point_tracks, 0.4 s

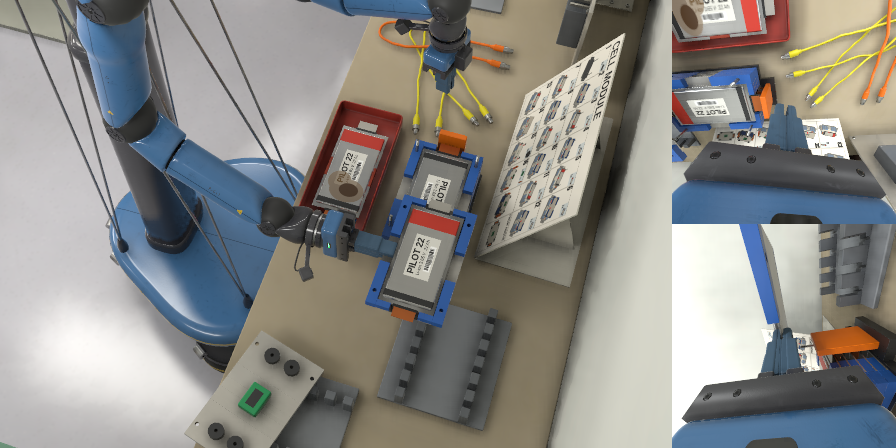R 97 48 1722, 95 27 -18, 2 50 87, 2. L 212 -273 1842, 6 51 86, 56 -73 40, 4. Base. Camera 1677, -2 -48 -87
0: (326.0, 231.2, 1.744)
1: (388.5, 246.4, 1.713)
2: (388.2, 252.1, 1.732)
10: (446.5, 40.8, 1.740)
11: (447.2, 78.4, 1.847)
12: (440.9, 86.7, 1.838)
base: (0.000, 0.000, 0.000)

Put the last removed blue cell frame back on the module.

0: (333.7, 199.4, 1.778)
1: (395.2, 212.9, 1.746)
2: (395.0, 218.4, 1.763)
10: (446.2, 40.5, 1.739)
11: (447.4, 77.7, 1.848)
12: (440.3, 87.0, 1.837)
